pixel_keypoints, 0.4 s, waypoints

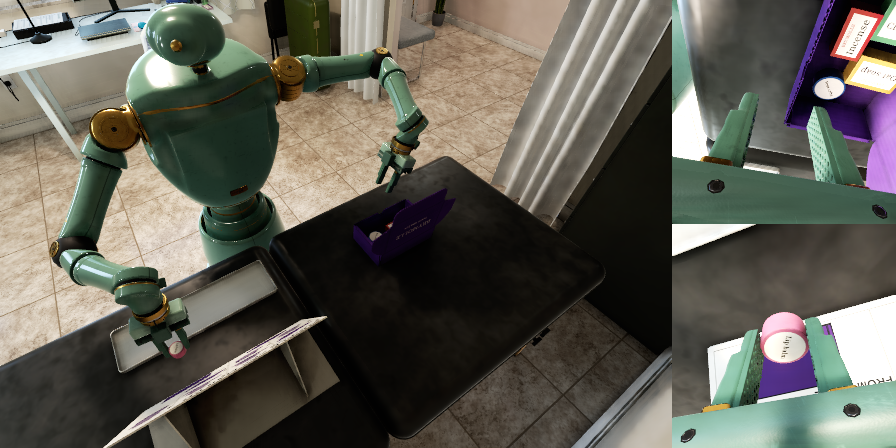R -377 290 846, 11 79 60, 88 -35 31, 34. L 153 -124 1131, -30 77 56, 54 62 -57, 40. Base. Camera 1578, -2 -67 -74

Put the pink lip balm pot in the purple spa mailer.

R382584562388639559405627556 L562389500553448500541432500 B500500500
